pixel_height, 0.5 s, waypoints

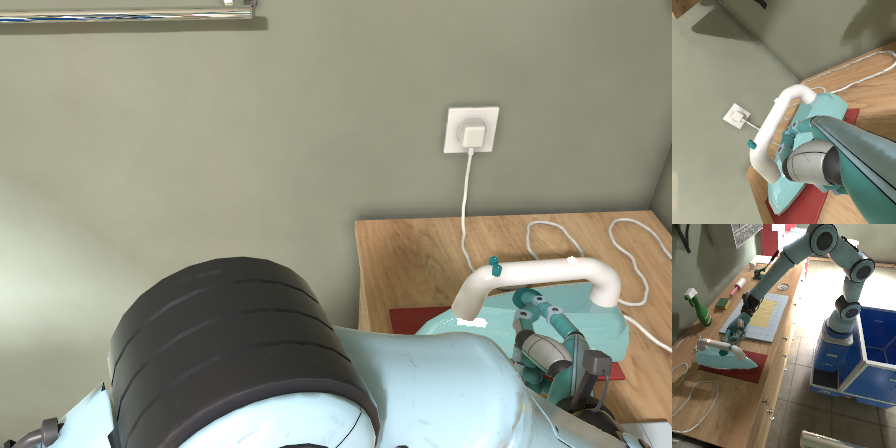R 201 584 569, -66 18 73, 75 21 63, 0, tips 39 93 112, 34 132 144, 6 48 76, -12 45 70, -26 44 65. Camera 680, 0 60 80, 100 0 0

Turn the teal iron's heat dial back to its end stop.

R488324095499499501500t501499500i497500500m500500500r500500500l500500500
